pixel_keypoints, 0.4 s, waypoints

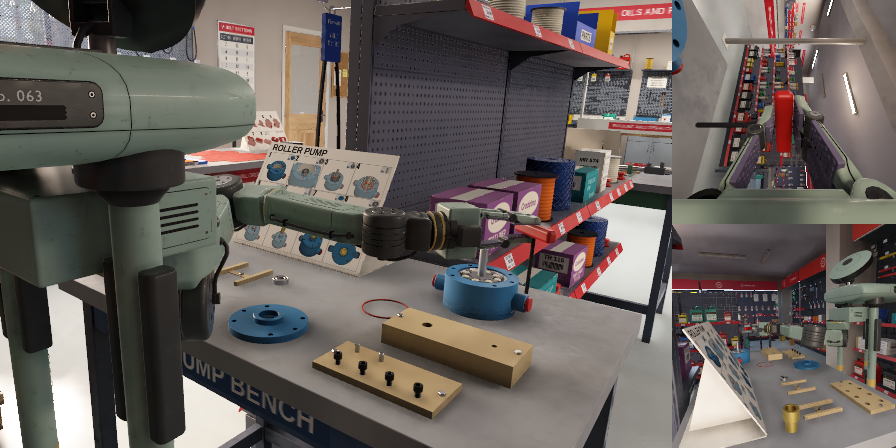R 315 8 885, 97 -2 22, 3 -97 -24, 21. Base. Camera 399, 3 -97 -24

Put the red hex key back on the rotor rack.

R580525460659547390659528395
